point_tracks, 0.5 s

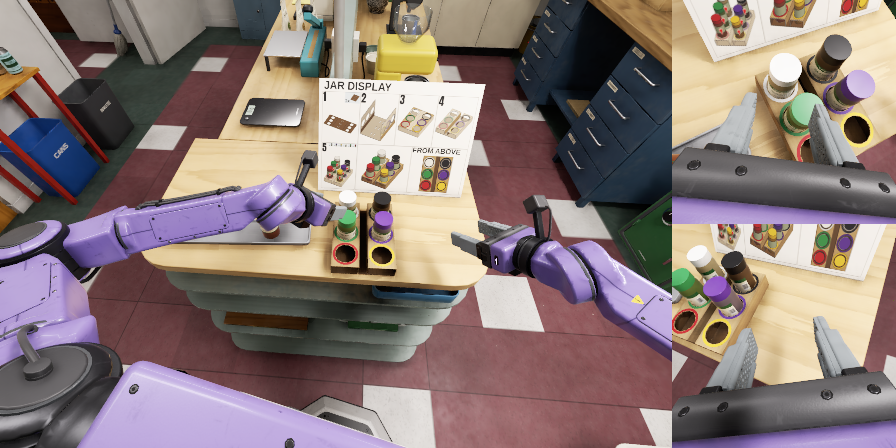R 280 19 615, -35 -24 91, 90 -35 25, 60. L -15 -42 676, 43 -4 90, 80 49 -36, 57. Base. Camera 661, 0 -59 -81
0: (523.2, 251.3, 0.507)
1: (454.3, 239.2, 0.605)
2: (484.8, 225.5, 0.626)
10: (300.2, 203.3, 0.567)
11: (341.8, 212.5, 0.662)
12: (315.2, 196.9, 0.690)
base: (0.000, 0.000, 0.000)

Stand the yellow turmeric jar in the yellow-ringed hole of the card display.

0: (522.8, 251.2, 0.506)
1: (453.9, 239.1, 0.605)
2: (484.6, 225.4, 0.625)
10: (235.0, 205.4, 0.562)
11: (281.9, 208.3, 0.667)
12: (253.1, 197.8, 0.686)
